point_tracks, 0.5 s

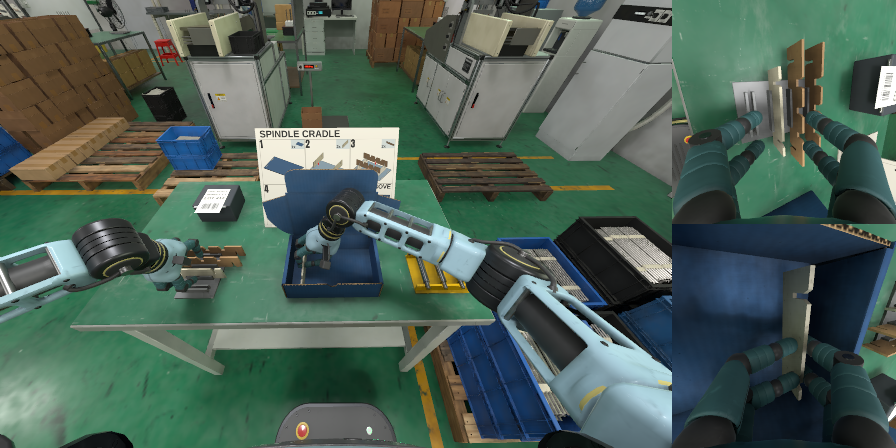R -75 98 619, -43 60 67, -90 -26 -35, 0, tips 19 6 124, 19 20 133, -19 20 133, -19 8 117. L -354 101 535, -14 29 95, 4 -95 30, 44, tips 19 30 131, 19 -30 131, -19 -30 131, -19 30 131. Base. Head 0 47. Camera 552, 0 -68 -73
0: (325.6, 233.7, 0.539)
1: (311.4, 259.2, 0.623)
2: (304.6, 257.7, 0.616)
3: (0.019, 0.006, 0.124)
4: (0.019, 0.020, 0.133)
5: (-0.019, 0.020, 0.133)
6: (-0.019, 0.008, 0.117)
10: (155.3, 257.7, 0.421)
11: (189.8, 251.7, 0.545)
12: (183.2, 279.0, 0.525)
13: (0.019, 0.030, 0.131)
14: (0.019, -0.030, 0.131)
15: (-0.019, -0.030, 0.131)
16: (-0.019, 0.030, 0.131)
base: (0.000, 0.000, 0.000)
head: (-0.002, 0.819)

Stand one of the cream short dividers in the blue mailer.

0: (325.6, 233.8, 0.539)
1: (314.3, 259.9, 0.626)
2: (301.8, 257.2, 0.613)
3: (0.019, -0.008, 0.132)
4: (0.019, 0.025, 0.133)
5: (-0.019, 0.025, 0.133)
6: (-0.019, 0.001, 0.122)
10: (155.3, 257.7, 0.421)
11: (189.8, 251.6, 0.545)
12: (183.2, 279.1, 0.525)
13: (0.019, 0.031, 0.131)
14: (0.019, -0.031, 0.131)
15: (-0.019, -0.031, 0.131)
16: (-0.019, 0.031, 0.131)
